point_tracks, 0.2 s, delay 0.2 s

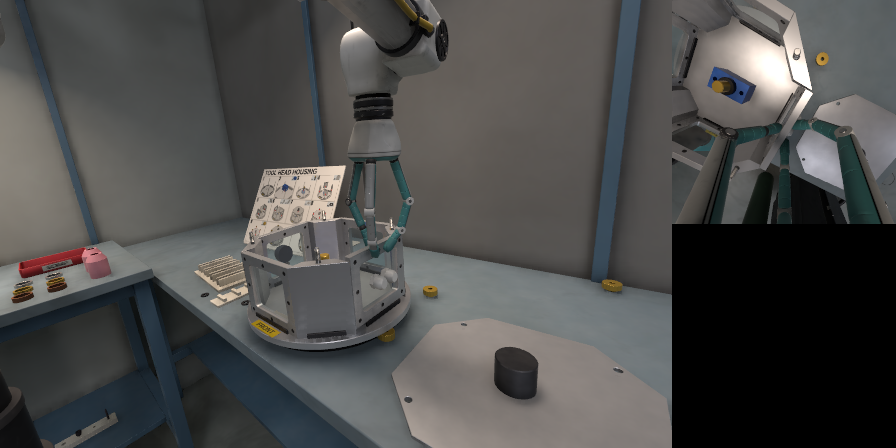R 68 38 520, 6 96 26, 70 15 -70, 18, tips 0 -9 201, 16 9 200, -15 10 201. Base. Camera 328, -10 -96 -25
0: (373.7, 173.9, 0.488)
1: (366.6, 243.0, 0.533)
2: (384.4, 247.5, 0.506)
3: (0.000, -0.009, 0.201)
4: (0.016, 0.009, 0.200)
5: (-0.015, 0.010, 0.201)
base: (0.000, 0.000, 0.000)

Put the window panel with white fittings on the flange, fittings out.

0: (373.9, 180.0, 0.491)
1: (367.7, 248.3, 0.535)
2: (383.6, 252.6, 0.511)
3: (0.000, 0.013, 0.192)
4: (0.013, -0.007, 0.196)
5: (-0.012, -0.007, 0.197)
